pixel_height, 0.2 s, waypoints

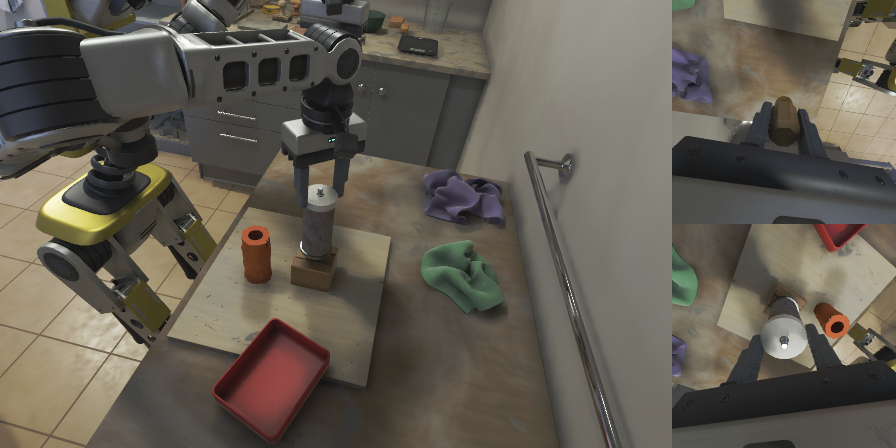R 7 369 492, 0 100 0, -86 0 -51, 54. L 13 274 752, 0 100 0, -96 0 28, 31. Base. Camera 572, 6 66 75, 100 -8 0

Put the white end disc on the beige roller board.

R320187212500500500492 L329070298500500500491 B500500500
